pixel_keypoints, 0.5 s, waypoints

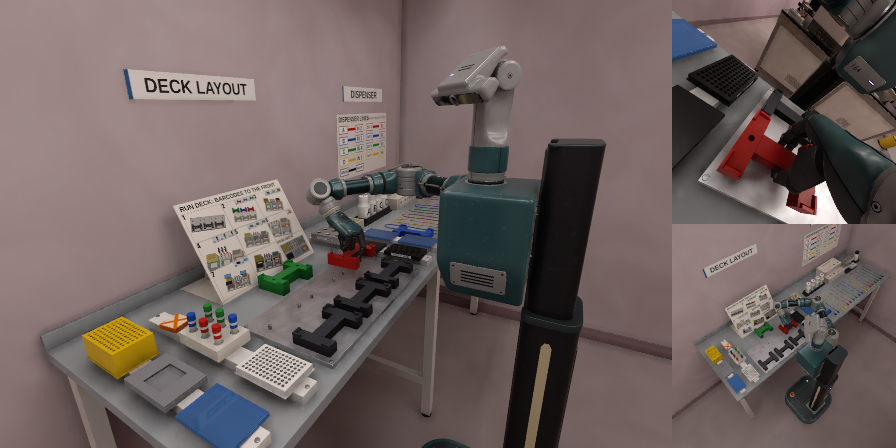R 52 93 1109, 6 95 32, 84 12 -53, 26, tips 15 25 124, 23 66 125, 6 67 125, -10 43 56, -22 42 51. Base. Camera 489, -4 -95 -30

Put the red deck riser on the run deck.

R512497502511548500518551507t502525492i499487496m500489495r500500500l500500500 B500501500
